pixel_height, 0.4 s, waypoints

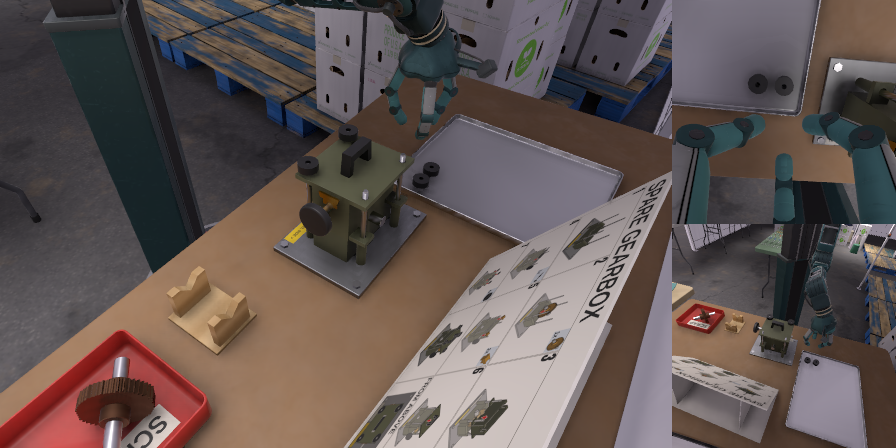R 147 434 689, -1 100 0, -87 -1 -49, 42, tips 0 -29 152, 25 15 153, -26 15 153. Base. Camera 571, 1 70 71, 100 -1 0

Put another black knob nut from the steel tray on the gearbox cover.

R433154051500485499499t500501500i500500500m500501500 B500500500
